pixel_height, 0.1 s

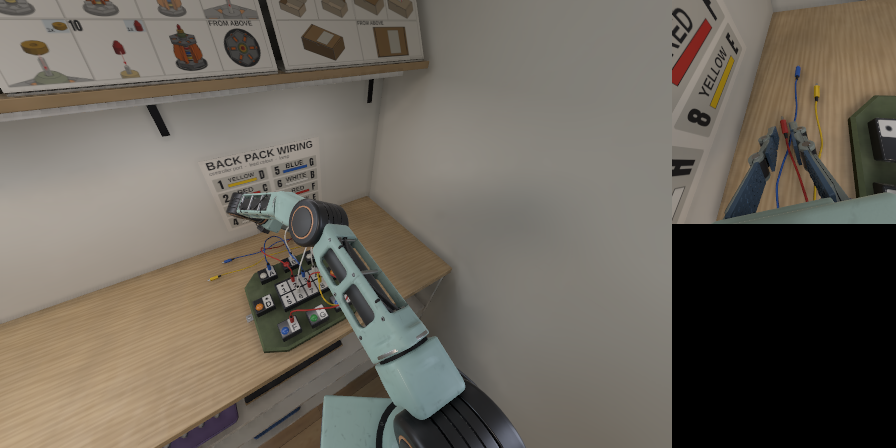R -175 634 671, 41 79 46, 75 0 -66, 21. Head 2 42. Camera 683, 0 67 74, 100 0 0

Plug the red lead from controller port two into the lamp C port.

R294229043514502488500 E500499
